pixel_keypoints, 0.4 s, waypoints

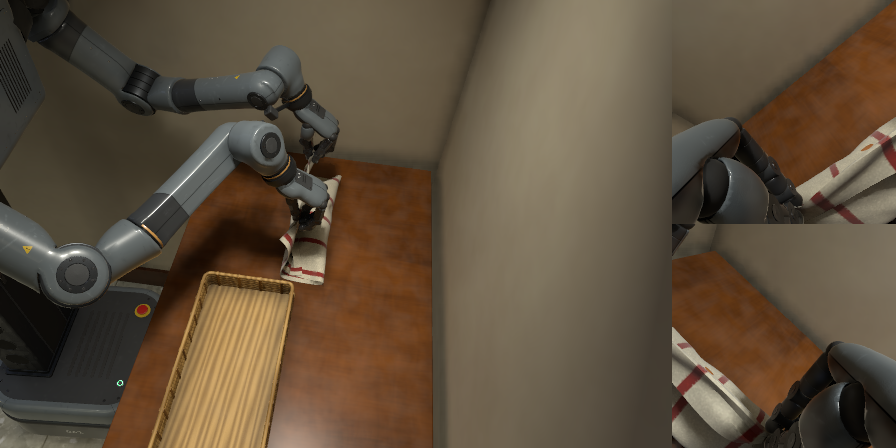R -67 -18 1063, -19 62 76, 98 11 15, 0, tips 16 36 124, 24 49 124, 6 48 125, -13 47 121. L -48 -155 1185, -18 61 77, -98 -21 -7, 0, tips 16 -36 125, 24 -50 125, 6 -48 125, -13 -48 121. Base. Camera 943, 8 -63 -77

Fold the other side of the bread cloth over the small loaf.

R476424500461485500474487501t503524491i499487495m500494497r499501500 L488335499475395500483398500t503473489i499513494m500506497r500499500 B500500500
